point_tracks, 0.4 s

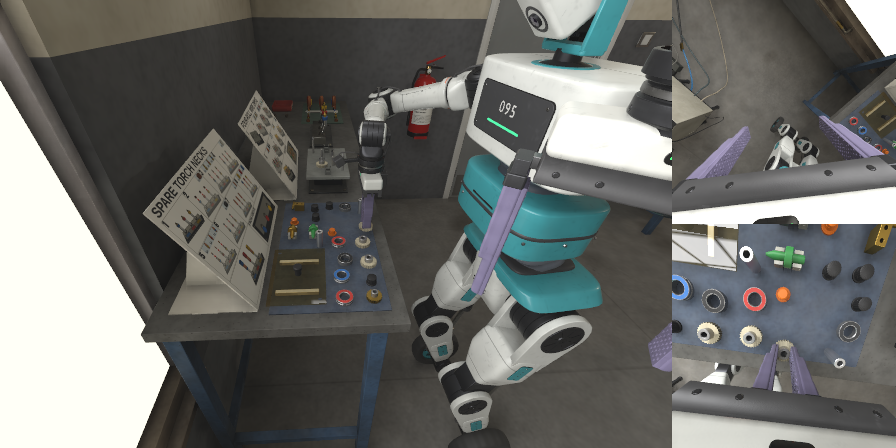R 87 -9 881, -1 81 59, -5 -59 81, 21. L 204 77 270, -1 81 59, -84 -33 44, 128. Base. Camera 542, 1 -81 -59
0: (367.9, 183.6, 0.810)
1: (365.9, 224.2, 0.864)
2: (364.0, 216.0, 0.897)
10: (645.3, 192.0, 0.199)
11: (476.8, 275.4, 0.302)
12: (673.4, 351.7, 0.237)
base: (0.000, 0.000, 0.000)

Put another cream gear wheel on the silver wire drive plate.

0: (369.3, 165.4, 0.778)
1: (366.9, 208.1, 0.834)
2: (365.2, 201.4, 0.863)
10: (645.4, 191.9, 0.199)
11: (476.9, 275.4, 0.302)
12: (673.6, 351.8, 0.237)
